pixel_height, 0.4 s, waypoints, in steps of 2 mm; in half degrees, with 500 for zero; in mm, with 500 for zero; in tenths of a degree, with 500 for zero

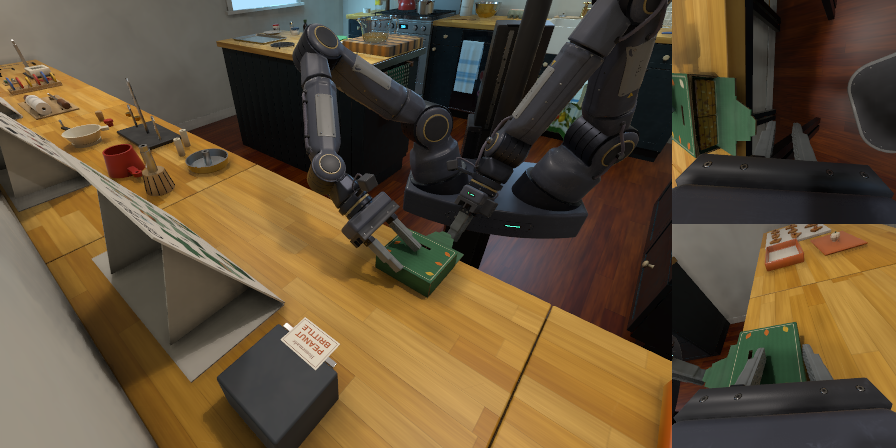R 121 444 460, 67 53 -51, -67 14 -73, 53. L 265 515 596, -45 84 -30, 58 53 62, 23. Base. Camera 1374, -2 62 78, 100 3 0

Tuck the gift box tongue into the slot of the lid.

R404256463500500502499 L443241432485501516500 B500500500
